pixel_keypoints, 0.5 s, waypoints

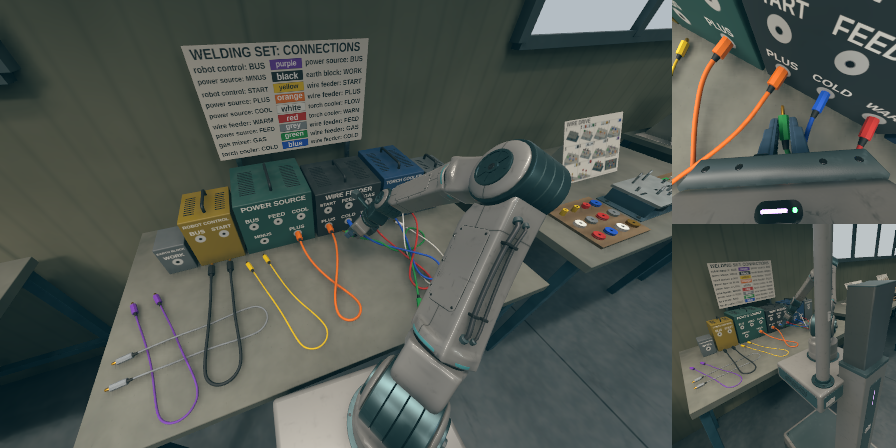R 51 31 871, -46 40 79, 56 -56 61, 15. Base. Camera 680, 0 -74 -67

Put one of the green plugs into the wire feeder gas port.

R540481460519499484525494472 B500500500
